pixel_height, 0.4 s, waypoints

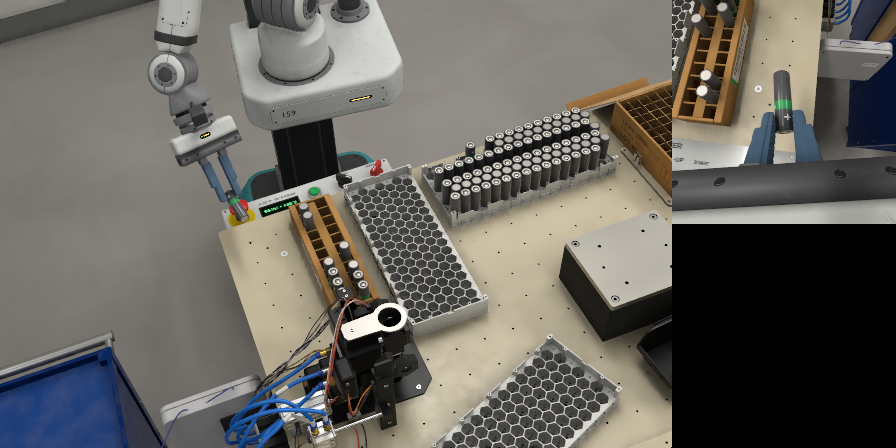R -285 1026 968, 31 78 -54, -86 0 -50, 17. Camera 1144, -7 76 65, 100 9 0

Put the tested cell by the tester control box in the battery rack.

R236174154515500508483
